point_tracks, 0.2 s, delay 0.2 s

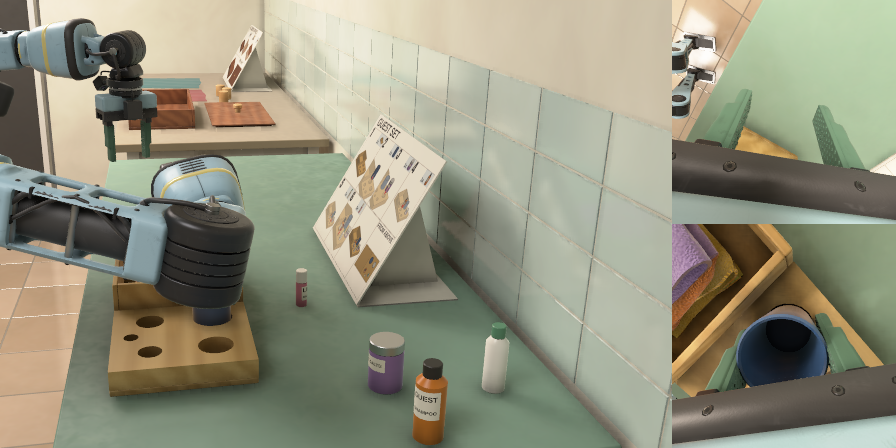R -197 109 1233, 7 81 58, 95 12 -29, 60. L -422 -144 1574, -3 94 33, 81 -17 57, 61. Base. Camera 1391, 2 -95 -33
0: (198.5, 230.8, 1.164)
1: (189.4, 287.9, 1.245)
2: (234.5, 295.1, 1.222)
10: (124.8, 93.4, 1.535)
11: (146.8, 150.0, 1.597)
12: (108.7, 154.5, 1.552)
base: (0.000, 0.000, 0.000)

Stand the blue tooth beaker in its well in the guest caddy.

0: (198.8, 237.3, 1.168)
1: (192.4, 294.4, 1.247)
2: (231.9, 300.7, 1.227)
10: (124.8, 93.3, 1.535)
11: (146.8, 149.9, 1.597)
12: (108.6, 154.5, 1.552)
